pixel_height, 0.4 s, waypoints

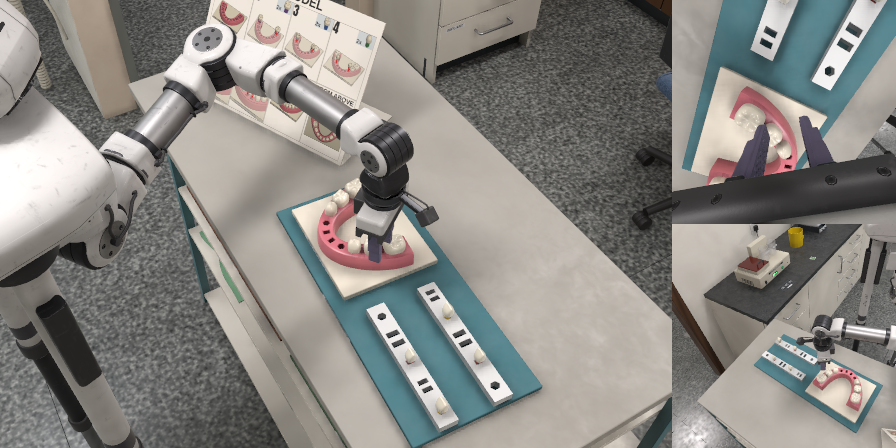R 62 1014 829, 0 100 0, -43 0 -90, 37. Base. Camera 1121, -1 76 65, 100 1 0

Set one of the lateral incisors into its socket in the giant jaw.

R421272100500552500500
